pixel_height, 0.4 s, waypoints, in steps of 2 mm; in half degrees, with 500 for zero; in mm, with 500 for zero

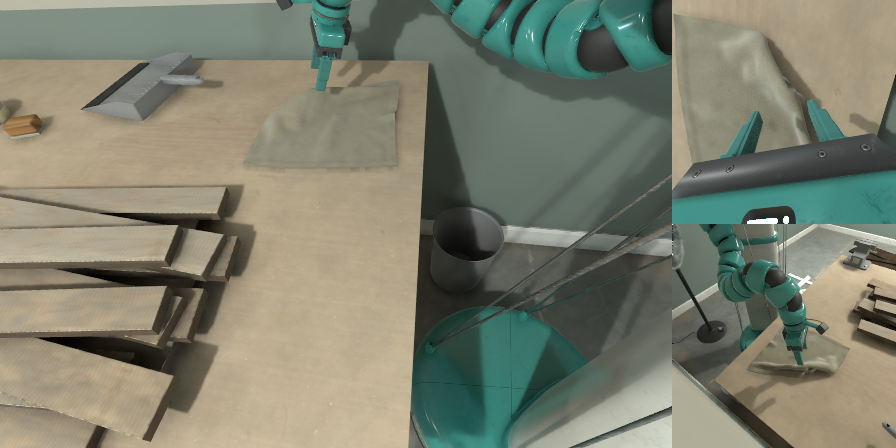R -75 401 726, -29 95 9, -16 -14 98, 64. Camera 1318, -7 79 61, 100 9 0

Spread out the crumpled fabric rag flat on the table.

R304083444487462493501
